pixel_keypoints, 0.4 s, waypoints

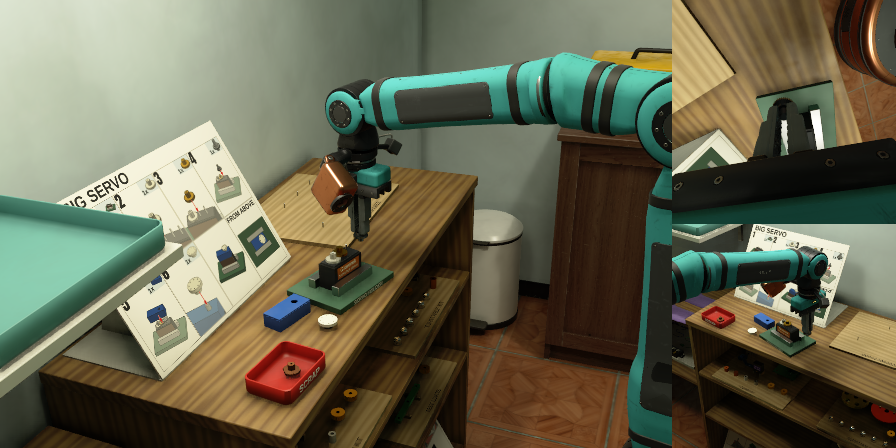R 44 3 1422, 4 90 42, 79 23 -57, 8. Camera 688, -4 -91 -42

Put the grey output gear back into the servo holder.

R506404453504497453512501456
